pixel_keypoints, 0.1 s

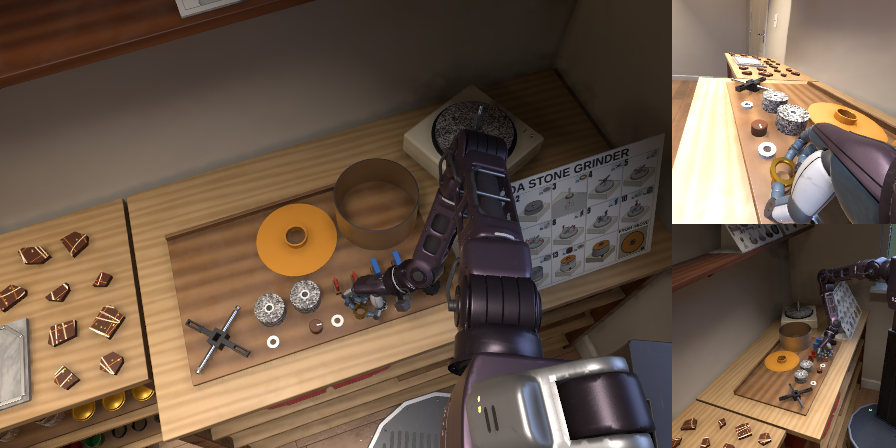R 52 197 1166, -20 79 58, -88 -40 25, 15, tips 14 19 91, 14 57 91, 6 36 59, -8 34 52, -17 33 48. Base. Camera 1156, -7 -47 -88

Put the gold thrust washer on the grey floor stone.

R535566485526630487517624484t501505499i501494497m500500497r500500498l500500499 B500500500
